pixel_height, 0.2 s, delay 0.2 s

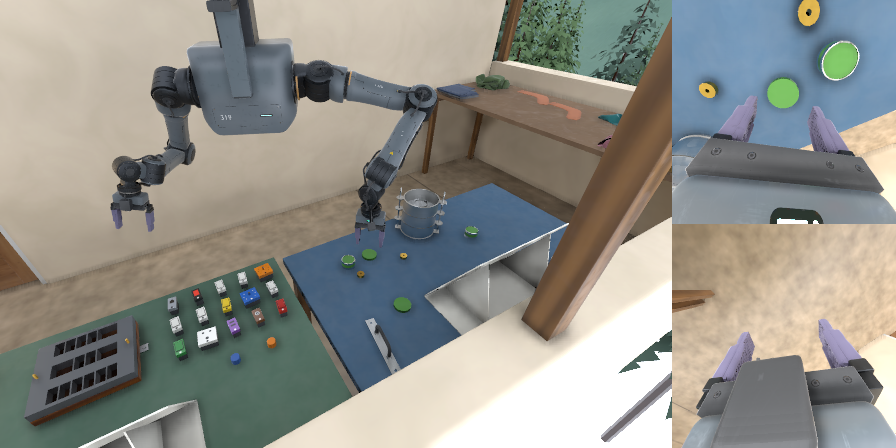R -723 686 923, -17 97 -18, -98 -18 -5, 94. L 100 767 911, 0 100 0, -97 0 25, 72. Base. Camera 835, -2 60 80, 100 3 0

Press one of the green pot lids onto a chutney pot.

R134225150 L369242062500500500500 B500500500
